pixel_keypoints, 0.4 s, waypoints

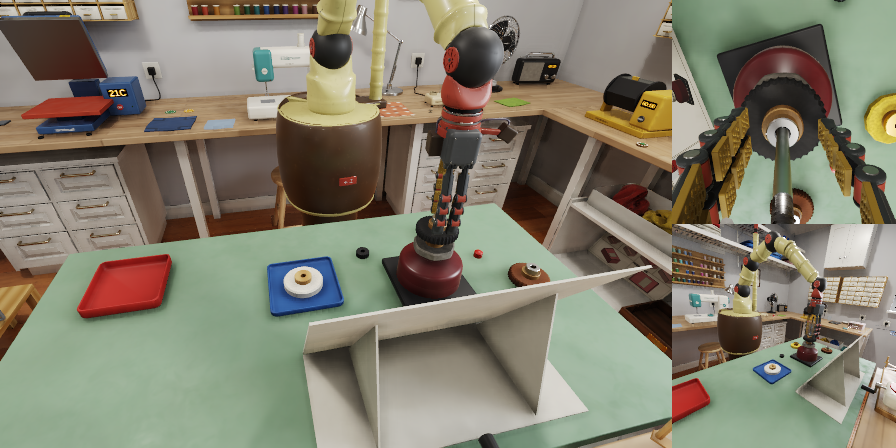R 204 -19 676, 0 82 57, 1 -57 82, 60. Base. Camera 547, 0 -82 -57

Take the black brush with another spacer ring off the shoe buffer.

R614403505607505504598472504 B500500500
